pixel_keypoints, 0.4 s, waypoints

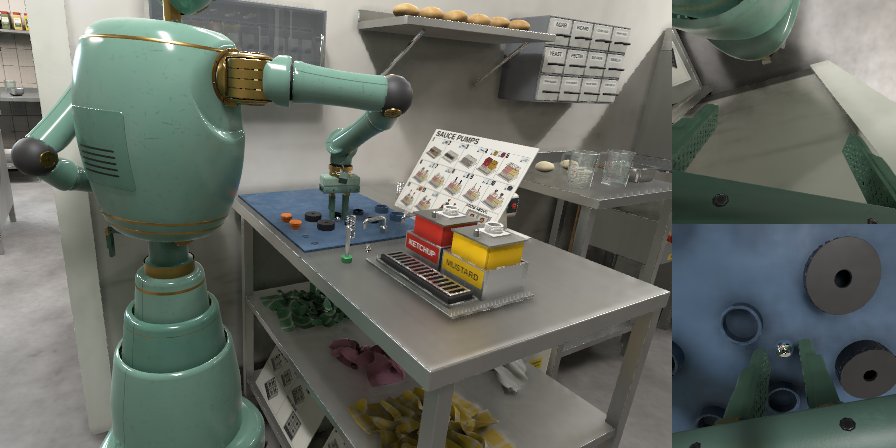R 6 -27 1351, -5 95 32, -95 5 -32, 27. L -629 91 1397, -6 94 33, -100 -5 -3, 110. Base. Camera 1271, 5 -95 -32

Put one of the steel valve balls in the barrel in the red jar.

R503430502508489502494490502 B500500500
